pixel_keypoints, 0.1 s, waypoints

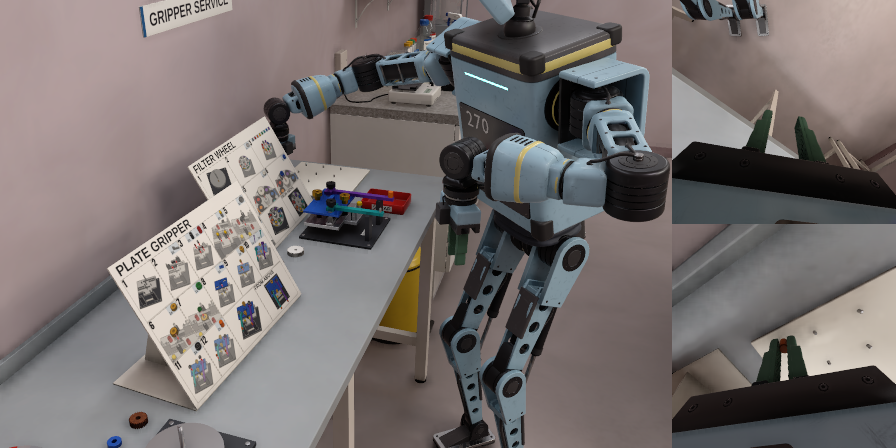R -176 -157 2102, 2 89 45, 58 -37 72, 10. L 246 61 1349, 2 90 44, 16 43 -89, 33. Base. Camera 828, -1 -90 -44

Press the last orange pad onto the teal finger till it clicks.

R442342486442399487446397484 L621463500623553500615534500 B500500500
